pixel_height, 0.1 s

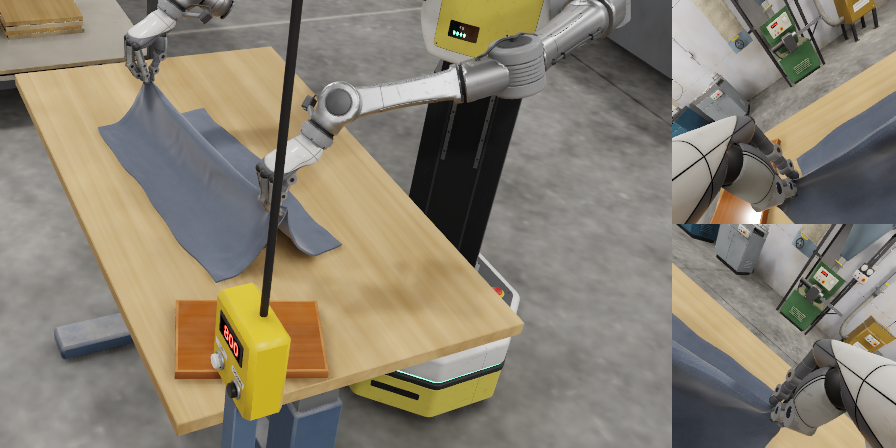R -304 1003 1842, -2 100 -2, -82 -3 -58, 0, tips 17 39 135, 26 53 135, 7 53 135, -11 51 132. L 8 1003 1400, -2 100 -2, 82 3 58, 0, tips 17 -40 135, 26 -54 136, 2 -53 134, -11 -49 130. Camera 1143, 8 59 80, 99 -13 0

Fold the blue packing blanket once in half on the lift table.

R135068173500494500500t507548473i492474486m498486492 L277195173500494500500t507454474i492526486m503512493r500498501
